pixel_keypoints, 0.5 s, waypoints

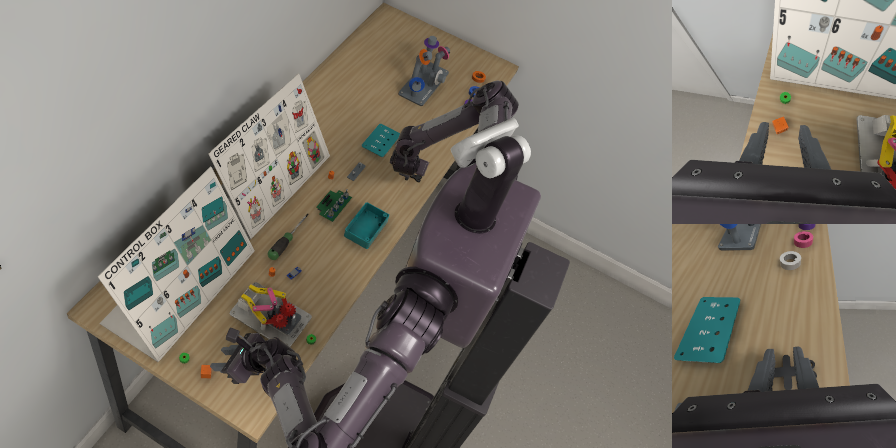R 242 -195 2233, 19 -9 98, 91 39 -15, 23. L -273 322 1678, -69 16 71, 44 -68 59, 37. Base. Camera 1674, 13 -60 -79

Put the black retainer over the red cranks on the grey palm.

R569416516567412516579420516 L416698500 B500500500
